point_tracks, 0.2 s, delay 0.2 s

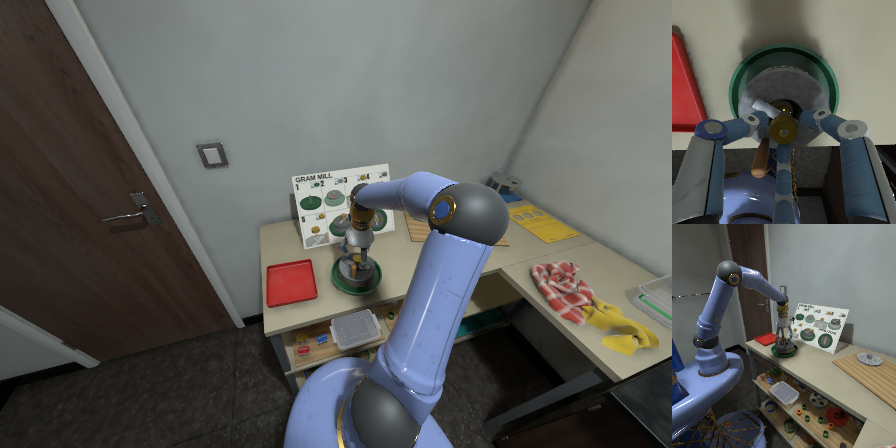R 75 119 773, 0 77 64, 96 17 -21, 43, tips 0 -29 146, 25 15 146, -26 14 146. Base. Camera 683, 0 -77 -64
0: (359.3, 231.5, 0.696)
1: (348.0, 255.6, 0.779)
2: (365.9, 259.3, 0.766)
3: (0.000, -0.029, 0.146)
4: (0.025, 0.015, 0.146)
5: (-0.026, 0.014, 0.146)
base: (0.000, 0.000, 0.000)

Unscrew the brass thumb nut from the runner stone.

0: (359.3, 231.4, 0.696)
1: (349.7, 255.9, 0.778)
2: (364.0, 258.9, 0.767)
3: (0.000, -0.024, 0.146)
4: (0.021, 0.012, 0.146)
5: (-0.021, 0.012, 0.146)
